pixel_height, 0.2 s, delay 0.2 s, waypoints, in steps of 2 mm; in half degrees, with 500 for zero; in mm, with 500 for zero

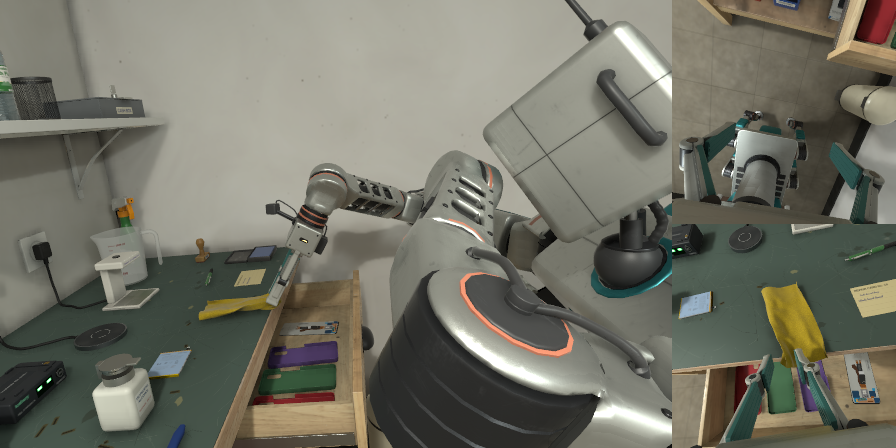R -170 367 869, -53 85 -3, -4 0 100, 37. L 163 368 532, 5 100 0, 4 0 100, 144. Camera 1266, -2 25 97, 100 10 0

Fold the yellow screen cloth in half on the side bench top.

R285281460498498520509 L473368449
